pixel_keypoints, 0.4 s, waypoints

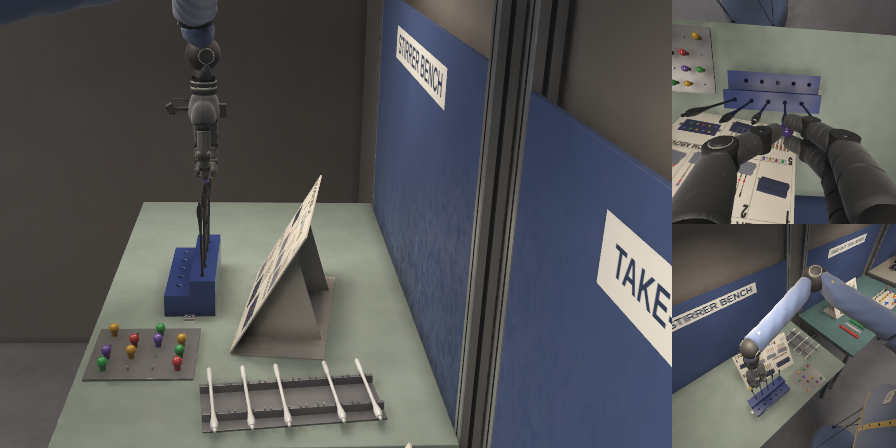R -300 -128 2006, -3 94 34, -8 -34 94, 0, tips 0 -13 176, 15 9 177, -15 10 177. Base. Camera 866, 3 -94 -34

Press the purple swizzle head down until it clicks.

R369348502369425503370422500t500508497i500494498m500494497 B500500500
